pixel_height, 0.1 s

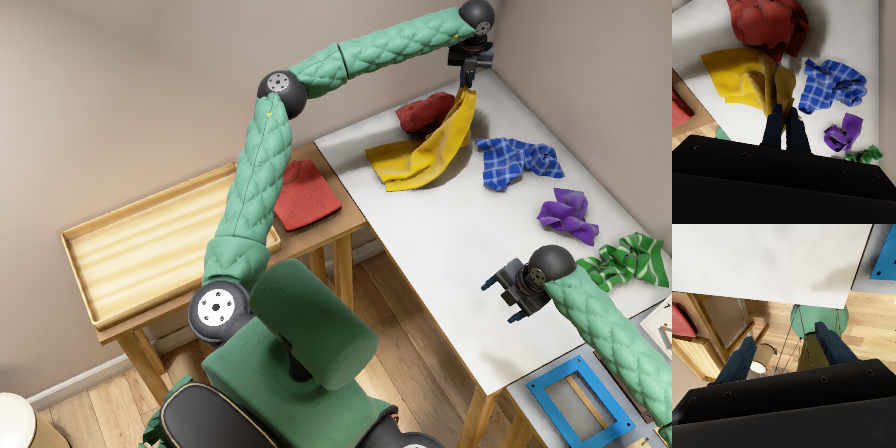R 310 1386 756, -31 94 16, 60 32 -73, 79. L 295 1328 1379, 0 100 0, 99 0 -12, 8. Base. Camera 1620, -3 82 57, 100 4 0

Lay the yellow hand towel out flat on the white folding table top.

R497299234497497494500 L465081292500500500501 B500500500
